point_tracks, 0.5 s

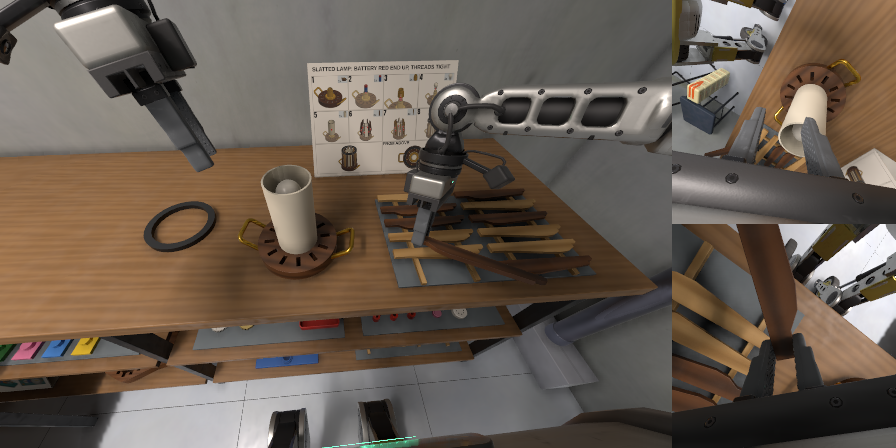R 158 20 422, -5 88 48, -59 36 -72, 20. L -162 -86 274, 26 73 63, -35 -53 77, 39. Base. Head -5 48. Camera 428, 0 -67 -74
0: (437.4, 170.1, 0.364)
1: (423.4, 229.7, 0.436)
2: (416.5, 238.2, 0.408)
10: (114.6, 24.3, 0.199)
11: (203.4, 145.1, 0.297)
12: (198.2, 159.3, 0.251)
base: (0.000, 0.000, 0.000)
head: (-0.088, 0.836)

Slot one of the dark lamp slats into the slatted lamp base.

0: (445.5, 154.8, 0.376)
1: (427.2, 221.2, 0.424)
2: (420.9, 222.1, 0.413)
10: (155.3, 24.5, 0.201)
11: (234.7, 144.7, 0.297)
12: (251.0, 147.6, 0.252)
